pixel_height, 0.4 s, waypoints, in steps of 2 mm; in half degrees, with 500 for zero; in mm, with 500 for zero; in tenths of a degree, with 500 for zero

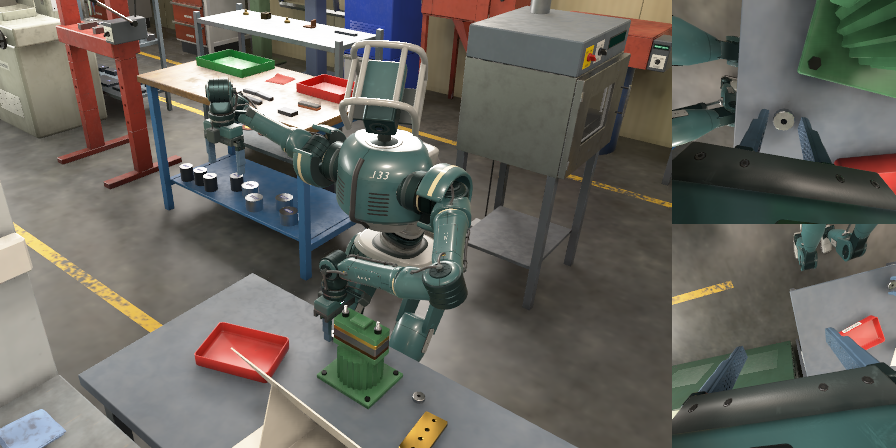R -300 702 1554, 0 100 0, 76 0 -65, 110. L -1 1044 1256, -1 100 0, -64 0 -77, 42. Base. Camera 1867, 0 50 87, 100 0 0

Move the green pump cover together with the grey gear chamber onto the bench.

R225163582 L335301464500500500500 B500500500
